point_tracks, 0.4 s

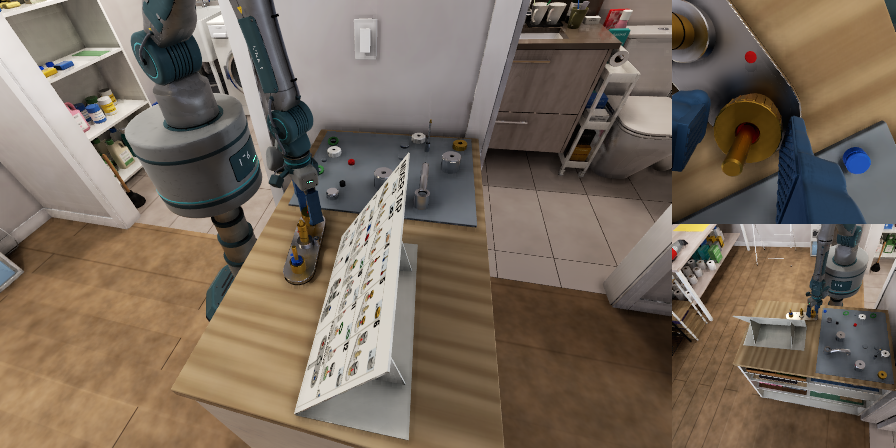R -79 -44 866, 8 71 70, -48 -59 65, 54. Base. Camera 615, -8 -71 -70
0: (298.6, 169.9, 0.782)
1: (311.4, 214.5, 0.842)
2: (299.9, 199.3, 0.890)
base: (0.000, 0.000, 0.000)

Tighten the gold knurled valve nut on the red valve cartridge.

0: (295.8, 171.3, 0.778)
1: (312.3, 214.0, 0.843)
2: (294.0, 202.4, 0.881)
